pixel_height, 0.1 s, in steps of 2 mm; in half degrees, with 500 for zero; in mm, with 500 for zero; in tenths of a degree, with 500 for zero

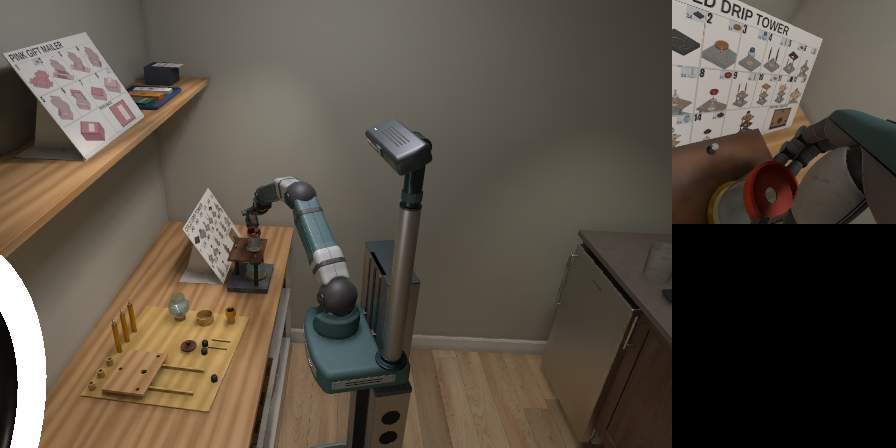R -300 1003 1816, 1 100 -1, -47 1 88, 51, tips 15 12 124, 24 78 125, 6 78 125. Base. Camera 1252, 2 47 88, 100 -4 0

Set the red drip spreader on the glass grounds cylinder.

R253231123500500500485t501517498i499492499m499491498
